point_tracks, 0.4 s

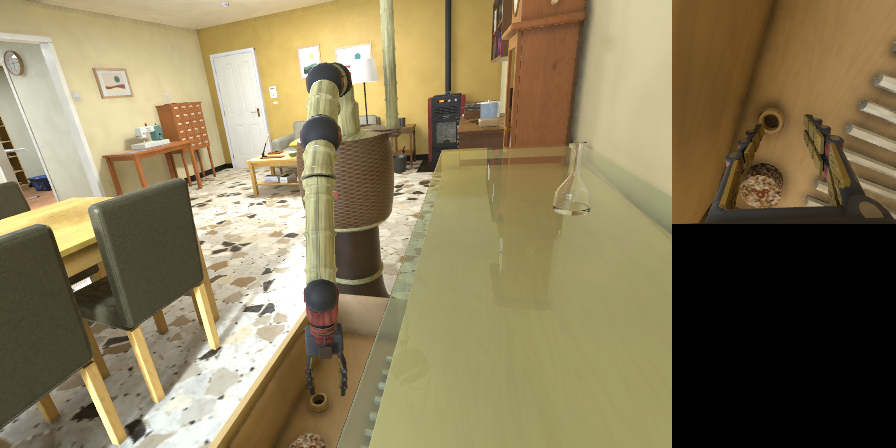R -23 425 931, 4 93 36, 100 -7 6, 64. Camera 784, -11 -93 -35
0: (323.9, 347.7, 0.888)
1: (310.2, 386.0, 0.928)
2: (342.1, 382.9, 0.933)

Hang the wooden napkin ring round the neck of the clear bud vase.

0: (316.2, 354.0, 0.893)
1: (302.4, 389.1, 0.941)
2: (333.9, 391.2, 0.932)
